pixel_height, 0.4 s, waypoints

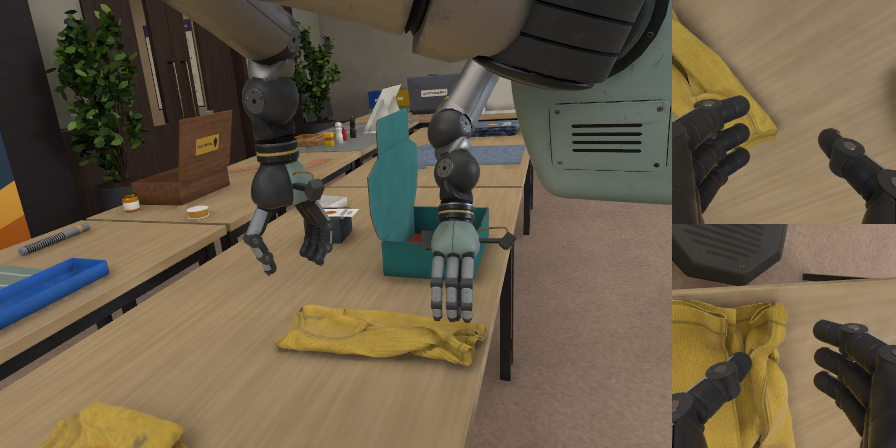R 157 398 749, -14 89 -44, -27 -47 -84, 48, tips 0 -34 145, 23 31 146, 0 31 147, -23 31 147. L -93 265 711, 0 100 0, -84 0 -55, 53, tips 0 36 145, 23 -34 146, 0 -34 146, -23 -35 146. Base. Camera 480, -3 30 96, 100 9 0

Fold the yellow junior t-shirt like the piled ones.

R453292110530499491498t500502499i500501500r500501500 L290256214500500500501t500500500i500500500m500499500r500500500 B500500500
